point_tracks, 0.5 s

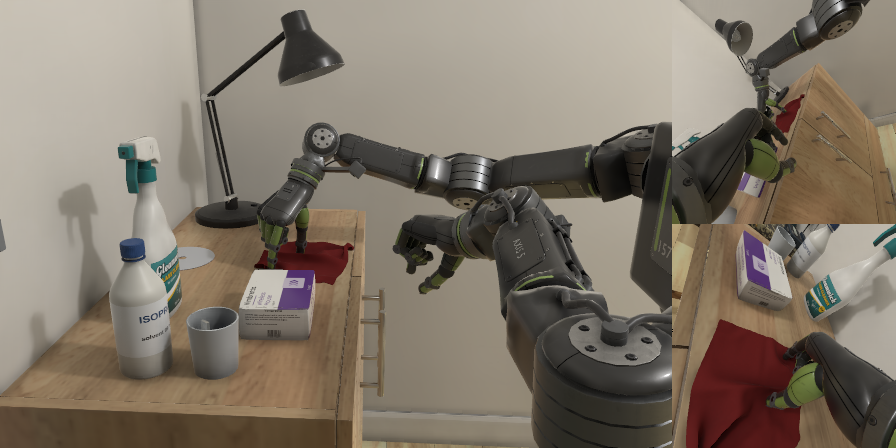R -92 60 1053, -6 93 36, -60 25 -76, 42, tips 15 8 127, 15 86 128, 6 44 71, -10 40 63, -21 39 56. L 121 75 829, -32 75 58, 37 66 -66, 12, tips 15 -28 124, 15 -66 125, 6 -43 74, -10 -41 66, -21 -39 60. Camera 405, 0 -95 -32
0: (287.3, 193.8, 1.009)
1: (296.3, 250.4, 1.076)
2: (273.8, 260.4, 1.029)
3: (0.015, 0.008, 0.127)
4: (0.015, 0.086, 0.128)
5: (0.006, 0.044, 0.071)
6: (-0.010, 0.040, 0.063)
7: (-0.021, 0.039, 0.056)
10: (454.1, 211.9, 0.760)
11: (423.0, 282.6, 0.819)
12: (412.9, 267.0, 0.839)
13: (0.015, -0.028, 0.124)
14: (0.015, -0.066, 0.125)
15: (0.006, -0.043, 0.074)
16: (-0.010, -0.041, 0.066)
17: (-0.021, -0.039, 0.060)

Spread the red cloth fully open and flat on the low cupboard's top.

0: (287.3, 196.3, 1.011)
1: (296.7, 252.6, 1.078)
2: (274.4, 262.8, 1.032)
3: (0.015, 0.007, 0.125)
4: (0.015, 0.086, 0.126)
5: (0.006, 0.044, 0.065)
6: (-0.009, 0.041, 0.057)
7: (-0.021, 0.040, 0.052)
10: (453.7, 212.0, 0.760)
11: (422.8, 282.8, 0.819)
12: (412.7, 267.0, 0.840)
16: (-0.010, -0.041, 0.065)
